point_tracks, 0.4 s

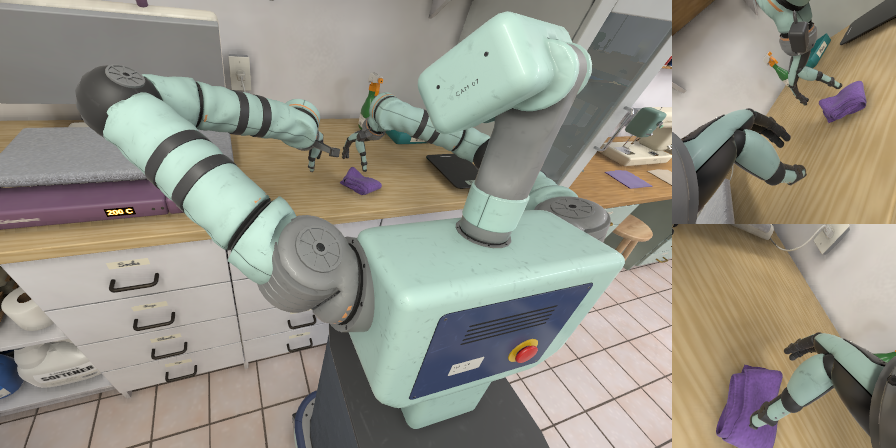R 56 -189 921, -5 80 60, -55 -52 65, 81, tips 13 -11 103, 18 89 104, 3 89 105. L -57 -163 784, -9 59 80, -19 78 -59, 38, tips 13 -14 104, 18 -64 105, 3 -65 106. Base. Camera 1133, 13 -74 -66
0: (357.3, 121.5, 0.848)
1: (363.6, 167.6, 0.888)
2: (344.0, 154.6, 0.953)
3: (0.013, -0.011, 0.103)
4: (0.018, 0.089, 0.104)
5: (0.003, 0.089, 0.105)
10: (314.7, 120.4, 0.688)
11: (310.5, 167.8, 0.767)
12: (315.8, 153.0, 0.801)
13: (0.013, -0.014, 0.104)
14: (0.018, -0.064, 0.105)
15: (0.003, -0.065, 0.106)
base: (0.000, 0.000, 0.000)

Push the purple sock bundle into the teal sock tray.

0: (362.4, 121.2, 0.834)
1: (363.0, 168.7, 0.872)
2: (351.7, 153.2, 0.946)
3: (0.013, -0.012, 0.103)
4: (0.018, 0.090, 0.104)
5: (0.003, 0.090, 0.105)
10: (314.6, 120.4, 0.688)
11: (310.4, 167.8, 0.767)
12: (315.6, 153.0, 0.801)
